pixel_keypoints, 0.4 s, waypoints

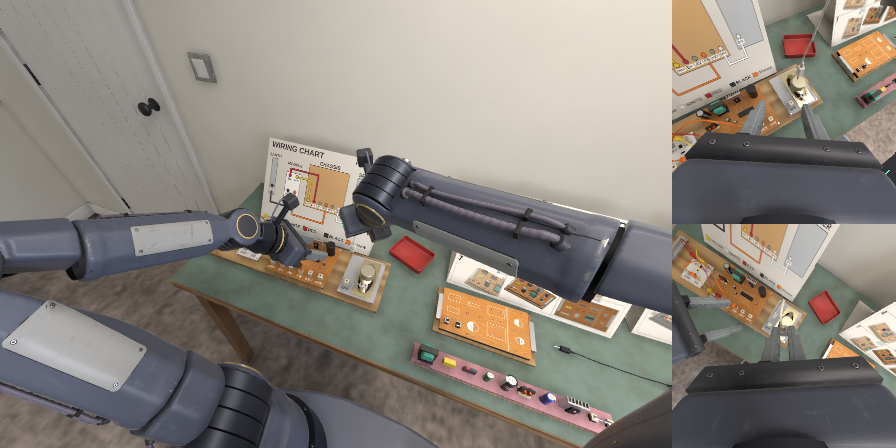R 65 4 572, 0 21 98, 96 -29 6, 11. L -50 56 663, 58 21 79, 56 60 -57, 50. Base. Camera 735, 0 -69 -72

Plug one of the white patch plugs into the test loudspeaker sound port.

R513473512508501509517497507 L441521500
